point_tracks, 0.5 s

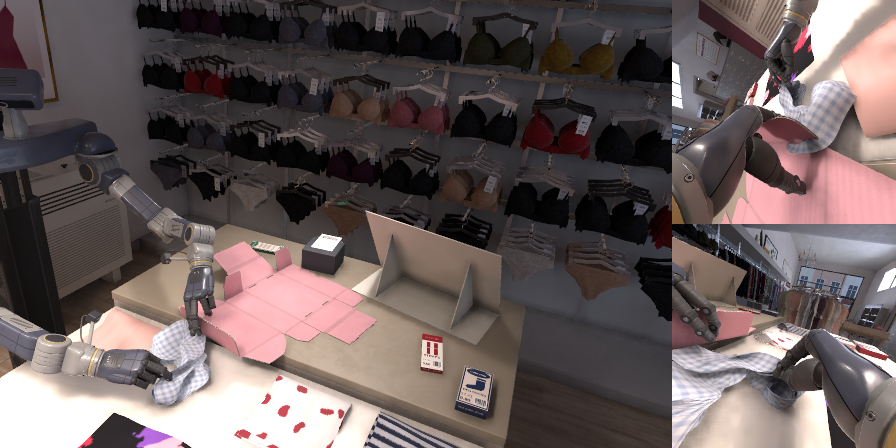R -401 350 1101, 55 57 61, 83 -31 -46, 0, tips 12 49 122, 21 40 122, 5 59 130, -10 43 56, -22 42 51. L -355 259 1263, 21 95 22, 4 -24 97, 96, tips 15 11 123, 23 -107 124, 6 -106 125, -10 -40 66, -21 -39 60. Base. Camera 820, 7 -91 -41
0: (119.5, 352.5, 1.028)
1: (159.5, 374.2, 1.105)
2: (165.2, 372.7, 1.096)
3: (0.012, 0.049, 0.122)
4: (0.021, 0.040, 0.122)
5: (0.005, 0.059, 0.130)
6: (-0.010, 0.043, 0.056)
7: (-0.022, 0.042, 0.051)
10: (189.0, 278.7, 1.236)
11: (208.3, 311.2, 1.319)
12: (194.8, 330.3, 1.206)
13: (0.015, 0.011, 0.123)
14: (0.023, -0.107, 0.124)
15: (0.006, -0.106, 0.125)
16: (-0.010, -0.040, 0.066)
17: (-0.021, -0.039, 0.060)
base: (0.000, 0.000, 0.000)

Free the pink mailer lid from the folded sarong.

0: (119.1, 352.7, 1.026)
1: (159.1, 374.4, 1.104)
2: (164.8, 373.0, 1.095)
3: (0.018, 0.070, 0.110)
4: (0.019, 0.034, 0.118)
5: (0.005, 0.033, 0.115)
6: (-0.010, 0.044, 0.055)
7: (-0.021, 0.042, 0.051)
10: (192.1, 280.3, 1.249)
11: (210.8, 314.6, 1.326)
12: (195.2, 331.5, 1.212)
13: (0.015, 0.012, 0.123)
14: (0.024, -0.108, 0.123)
16: (-0.010, -0.040, 0.065)
17: (-0.021, -0.039, 0.059)
